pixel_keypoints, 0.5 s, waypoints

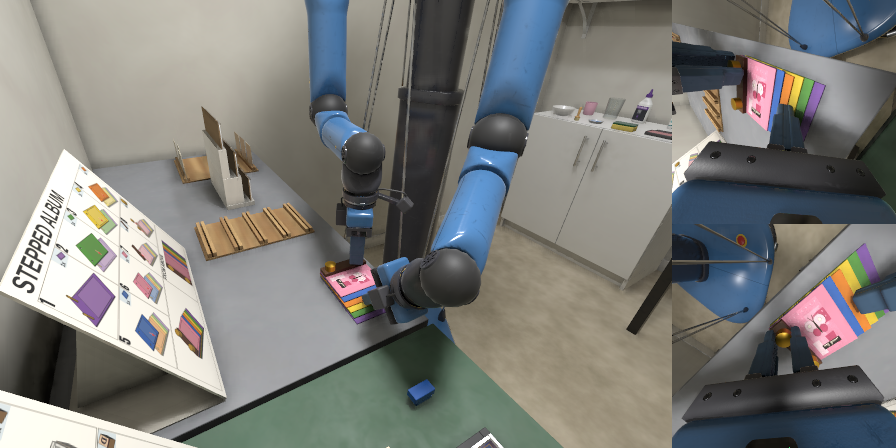R 44 65 719, -2 86 50, -4 50 -86, 22. L 67 139 632, -36 31 88, 33 92 -19, 0. Base. Camera 458, 2 -87 -50

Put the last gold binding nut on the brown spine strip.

R523470500525541484514547517 L568598510536618508533603508 B500500500
